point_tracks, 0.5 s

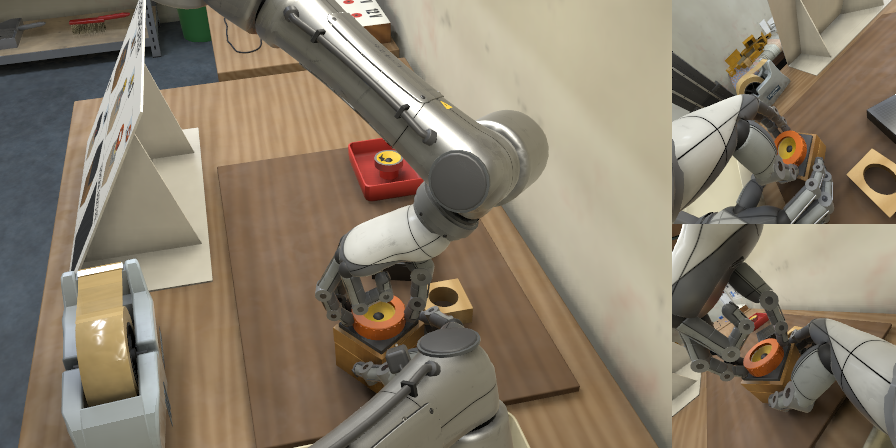R 58 136 840, -59 5 81, 71 -45 54, 66, tips 12 10 134, 25 91 136, 7 92 136, -11 92 132. L 47 92 818, 4 79 61, 100 0 -7, 52, tips 13 -17 134, 27 -85 136, 7 -85 135, -11 -47 61. Base. Camera 668, -5 -79 -61
0: (465.5, 355.3, 0.743)
1: (360.6, 366.3, 0.817)
2: (412.1, 324.7, 0.863)
3: (0.012, 0.010, 0.134)
4: (0.025, 0.091, 0.136)
5: (0.007, 0.092, 0.136)
6: (-0.011, 0.092, 0.132)
10: (377.0, 219.5, 0.745)
11: (411.2, 307.8, 0.815)
12: (344.8, 307.2, 0.820)
13: (0.013, -0.017, 0.134)
14: (0.027, -0.085, 0.136)
15: (0.007, -0.085, 0.135)
16: (-0.011, -0.047, 0.061)
base: (0.000, 0.000, 0.000)

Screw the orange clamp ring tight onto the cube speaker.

0: (464.9, 356.1, 0.744)
1: (364.8, 363.5, 0.822)
2: (407.2, 329.0, 0.860)
3: (0.015, 0.055, 0.123)
4: (0.023, 0.065, 0.132)
5: (0.007, 0.079, 0.133)
6: (-0.012, 0.086, 0.131)
10: (377.4, 220.3, 0.744)
11: (413.6, 301.1, 0.823)
12: (343.3, 315.4, 0.811)
13: (0.013, -0.012, 0.134)
14: (0.027, -0.090, 0.136)
15: (0.007, -0.089, 0.135)
16: (-0.011, -0.046, 0.060)
